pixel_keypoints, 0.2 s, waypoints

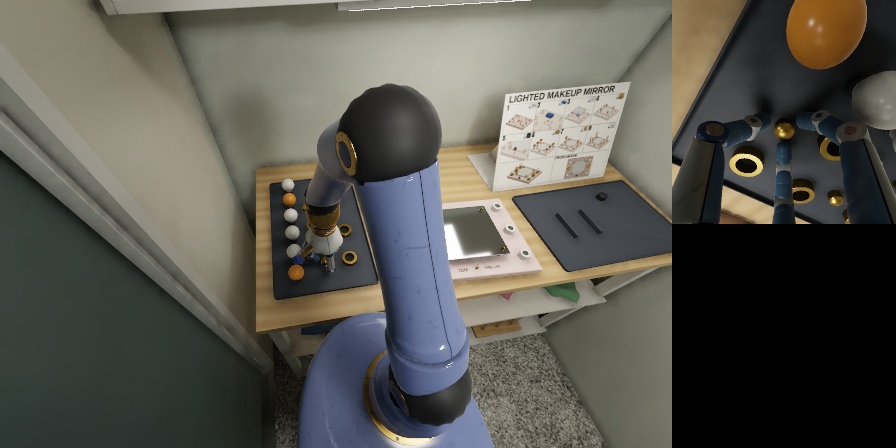R -30 98 785, 0 60 80, -33 -75 57, 33, tips 0 -24 147, 21 12 146, -21 12 146. Base. Camera 706, 0 -60 -80

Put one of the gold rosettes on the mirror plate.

R487514500491561503485542497t500505500i496498500m504498500 B500501500
